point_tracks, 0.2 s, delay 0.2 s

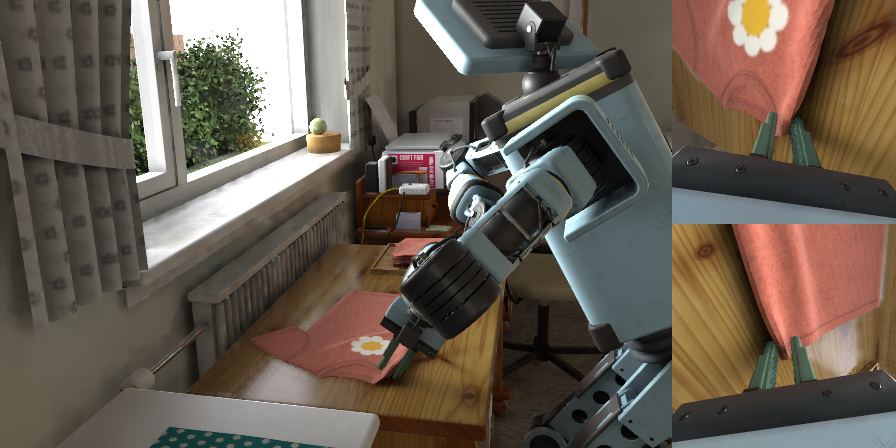R 253 163 1579, -42 82 40, -83 -52 20, 19. L 101 260 1229, -41 81 41, 82 52 -22, 19. Base. Camera 586, -5 -97 -25
0: (468.6, 251.5, 1.532)
1: (450.3, 297.1, 1.575)
2: (436.1, 288.2, 1.583)
10: (420.9, 316.0, 1.180)
11: (399.4, 372.2, 1.225)
12: (381.2, 359.8, 1.233)
base: (0.000, 0.000, 0.000)

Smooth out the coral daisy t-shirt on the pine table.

0: (466.4, 248.0, 1.531)
1: (453.3, 296.1, 1.572)
2: (433.7, 285.2, 1.583)
10: (417.7, 311.8, 1.179)
11: (402.9, 371.5, 1.221)
12: (378.0, 356.3, 1.234)
